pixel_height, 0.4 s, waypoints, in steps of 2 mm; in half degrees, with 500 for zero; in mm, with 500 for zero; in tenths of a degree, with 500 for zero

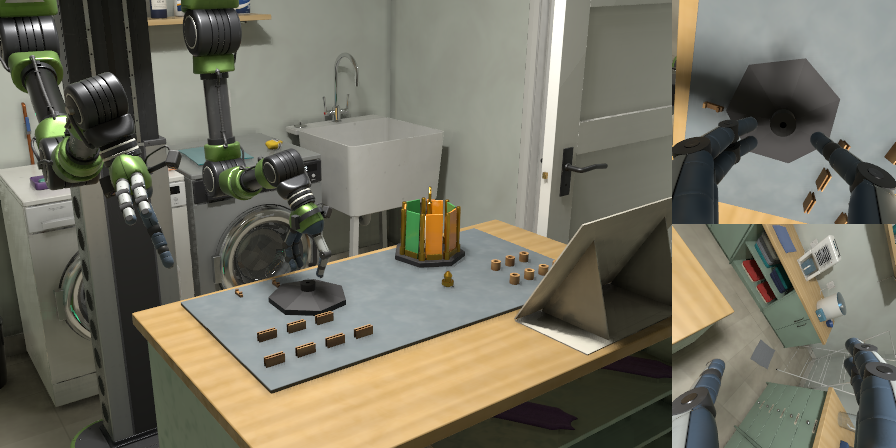R -277 359 1006, 40 59 -70, -6 -74 -67, 126, tips 0 -75 146, 12 74 147, -12 74 147. L -75 630 1543, 0 100 0, 73 0 -69, 58, tips 0 38 146, 12 -37 146, -12 -36 147. Base. Camera 1573, -1 32 95, 100 2 0

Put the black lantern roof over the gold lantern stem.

R152236607500500500500i500500500m500500500 L307282452500503500499t500500500i500500500m500500500 B500500500
